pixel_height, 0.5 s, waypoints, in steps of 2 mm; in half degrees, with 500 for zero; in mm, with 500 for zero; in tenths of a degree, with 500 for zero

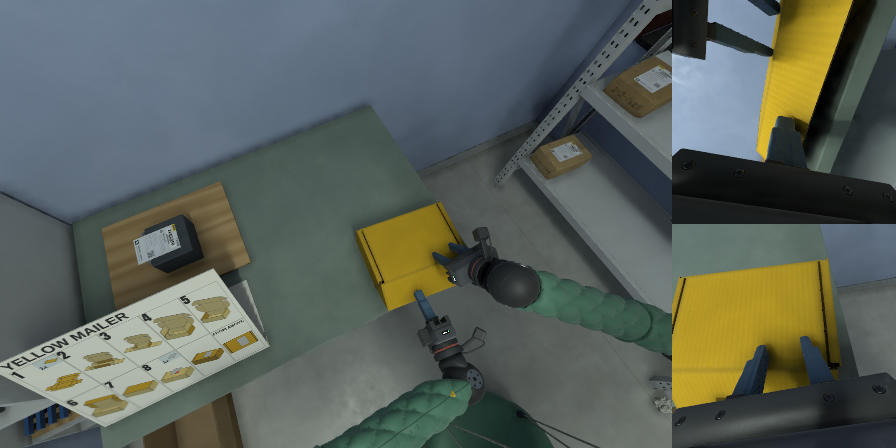R 255 758 243, -32 76 56, 87 0 49, 40. L 187 796 140, -33 13 93, 5 99 -12, 0. Base. Camera 1655, -3 92 39, 100 3 0

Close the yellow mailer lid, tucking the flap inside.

R443251447500500500501 L413287420502500501501 B500500500
